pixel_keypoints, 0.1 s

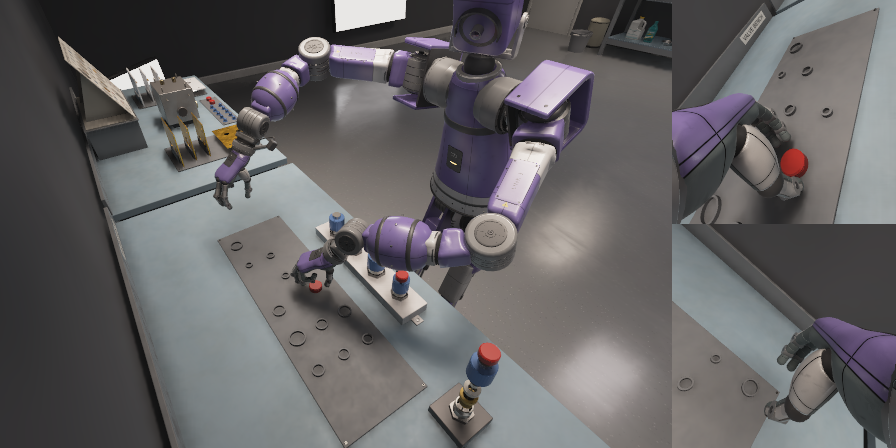R -286 -73 1057, 2 76 65, -72 46 -51, 50, tips 15 14 124, 24 80 126, 7 79 126, -10 40 66. L -57 155 988, 2 76 65, 98 11 -16, 49, tips 15 -14 124, 24 -78 125, 6 -79 125, -10 -40 66. Base. Camera 789, -2 -76 -65

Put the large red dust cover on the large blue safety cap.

R393408500413453502390470498t500499500i500500500m500500500r500500500 L477542508490590508468585507t500496500i500505500m500504500r500500500 B500500500
